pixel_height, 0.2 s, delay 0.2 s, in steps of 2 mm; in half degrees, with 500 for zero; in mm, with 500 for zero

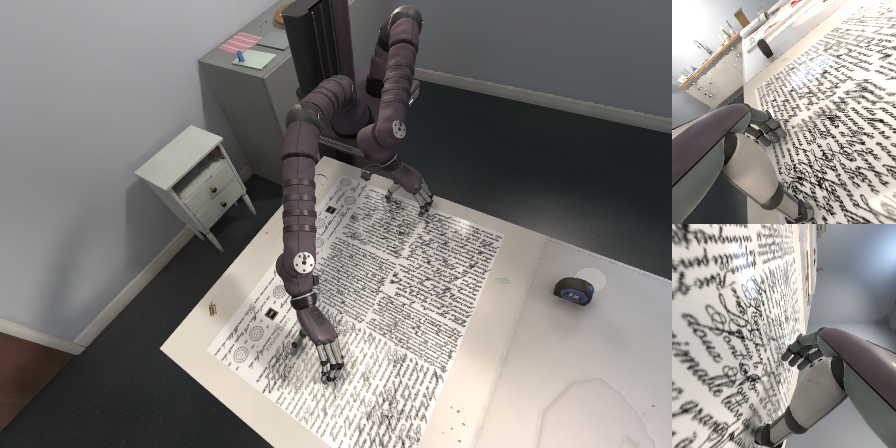R -174 841 180, -34 70 -62, 85 -5 -52, 96, tips 15 -13 139, 21 98 141, 4 98 140, -12 98 136, -28 100 120. L 106 841 639, 0 100 -4, -85 2 52, 96, tips 15 14 139, 21 -97 141, 4 -97 140, -12 -98 136, -28 -101 121. Camera 1754, -11 81 57, 99 13 0

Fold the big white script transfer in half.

R316355455500500499501t504500500i501500500m500500500r500500501l500500500 L403205456500500500499t500500500i500500500m500500500r500499500l500500500
